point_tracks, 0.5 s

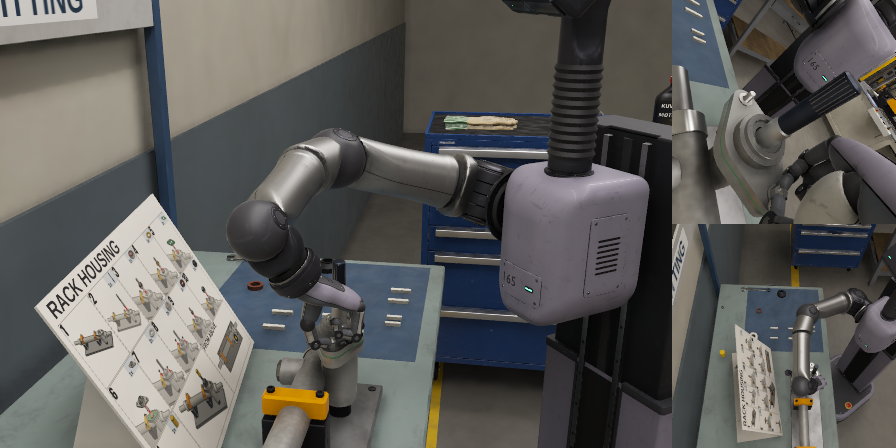R -1 159 904, 1 95 31, 94 -12 33, 0, tips 15 29 89, 16 45 91, 6 37 58, -8 34 51. Base. Camera 572, -1 -95 -31
0: (333.3, 260.1, 0.866)
1: (326.8, 349.9, 0.900)
2: (341.6, 347.1, 0.907)
3: (0.015, 0.029, 0.089)
4: (0.016, 0.045, 0.091)
5: (0.006, 0.037, 0.058)
6: (-0.008, 0.034, 0.051)
base: (0.000, 0.000, 0.000)

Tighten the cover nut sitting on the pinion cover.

0: (331.9, 260.6, 0.866)
1: (325.0, 348.9, 0.904)
2: (340.7, 349.2, 0.903)
3: (0.016, 0.034, 0.087)
4: (0.017, 0.040, 0.088)
5: (0.005, 0.038, 0.054)
6: (-0.008, 0.035, 0.048)
